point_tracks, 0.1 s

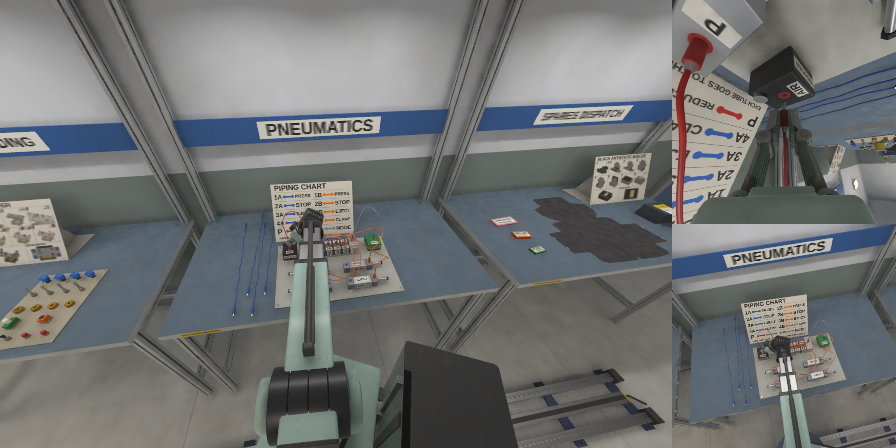R -213 85 1056, -52 47 71, -42 58 -69, 10. Base. Camera 852, 0 -76 -65
0: (300.3, 229.6, 0.971)
1: (291.7, 238.9, 1.067)
2: (288.1, 243.1, 1.046)
base: (0.000, 0.000, 0.000)

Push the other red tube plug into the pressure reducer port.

0: (300.3, 232.1, 0.976)
1: (291.1, 241.9, 1.069)
2: (288.7, 244.6, 1.055)
